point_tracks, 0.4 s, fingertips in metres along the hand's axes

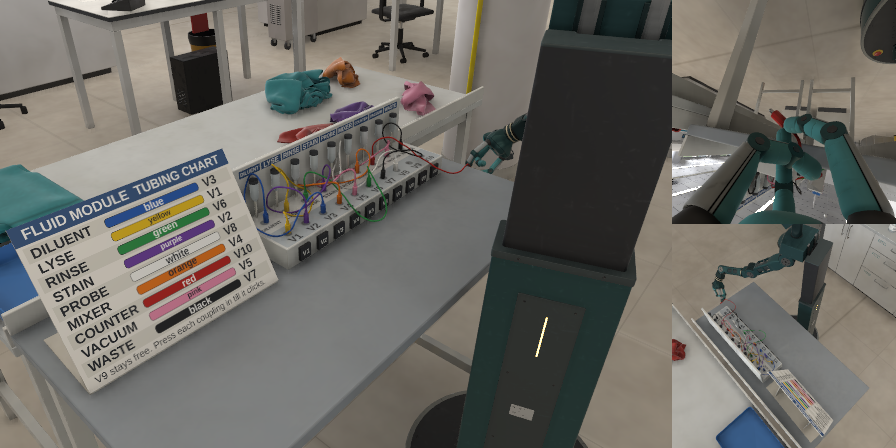R 413 -166 1709, -71 68 17, 11 35 -93, 15, tips 0 29 106, 8 5 149, -8 5 149. Base. Camera 1625, 0 -84 -54
0: (498.5, 141.7, 1.689)
1: (467.0, 167.8, 1.726)
2: (470.8, 170.7, 1.693)
3 thumb: (0.000, 0.029, 0.106)
4 index: (0.008, 0.005, 0.149)
5 middle: (-0.008, 0.005, 0.149)
base: (0.000, 0.000, 0.000)

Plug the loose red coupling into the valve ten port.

0: (500.4, 130.0, 1.668)
1: (468.4, 156.6, 1.706)
2: (472.6, 159.5, 1.671)
4 index: (-0.009, -0.005, 0.136)
5 middle: (0.009, -0.005, 0.136)
